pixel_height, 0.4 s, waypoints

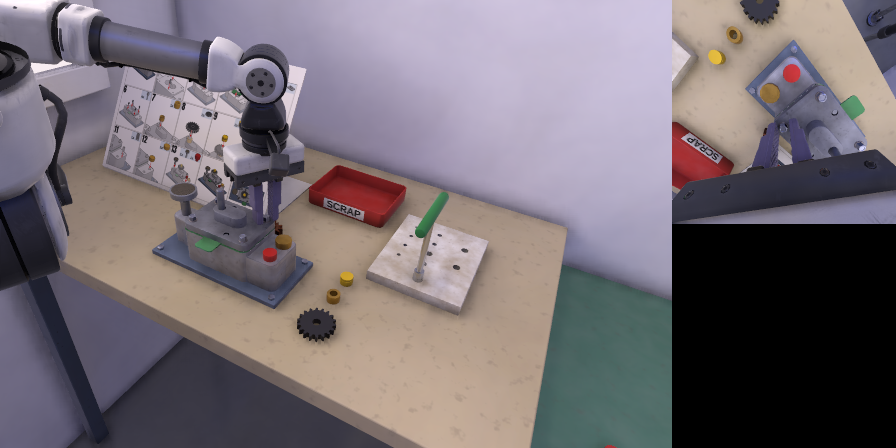R -83 418 606, 0 100 0, -83 0 -55, 16. Base. Camera 517, 4 58 81, 100 -7 0

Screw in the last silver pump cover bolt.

R265212099500398500500
